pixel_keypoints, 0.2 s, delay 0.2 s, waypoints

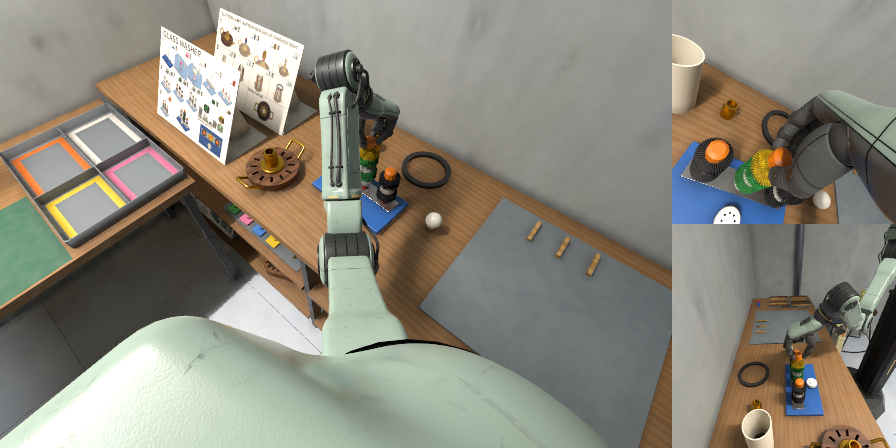R 89 -221 823, -1 56 83, 80 -49 35, 22, tips 19 35 148, 31 76 150, 7 76 150, -13 52 68. Base. Camera 767, 0 -57 -82

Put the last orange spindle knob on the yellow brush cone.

R538312500529374504538371494t501516495i498491498m500491497r500500500 B500500500
